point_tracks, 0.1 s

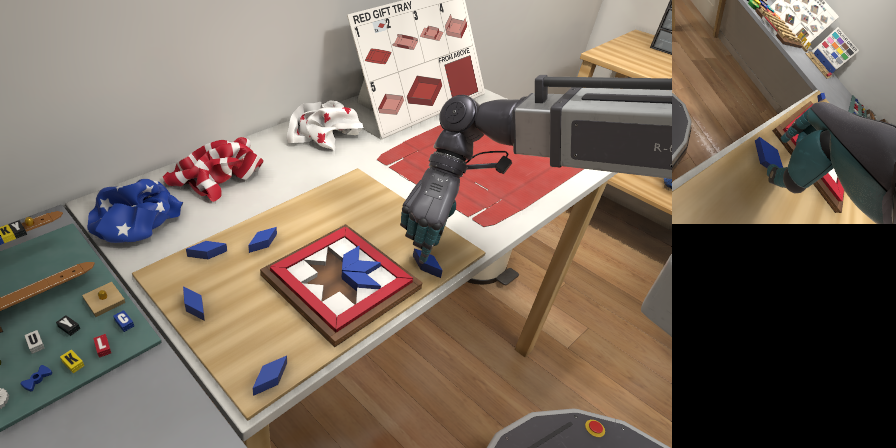R 166 42 957, -5 78 62, -49 52 -70, 20, tips 15 20 122, 15 75 123, 6 36 87, -9 31 78, -18 32 70. Base. Camera 1492, 4 -77 -64
0: (440.3, 191.3, 0.883)
1: (432.7, 240.4, 0.971)
2: (424.3, 252.9, 0.943)
3: (0.015, 0.020, 0.122)
4: (0.015, 0.075, 0.123)
5: (0.006, 0.036, 0.087)
6: (-0.009, 0.031, 0.078)
7: (-0.018, 0.032, 0.070)
base: (0.000, 0.000, 0.000)

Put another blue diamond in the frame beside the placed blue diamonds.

0: (439.8, 192.8, 0.883)
1: (432.4, 241.7, 0.972)
2: (423.9, 254.3, 0.944)
3: (0.015, 0.021, 0.122)
4: (0.014, 0.075, 0.123)
7: (-0.018, 0.032, 0.071)
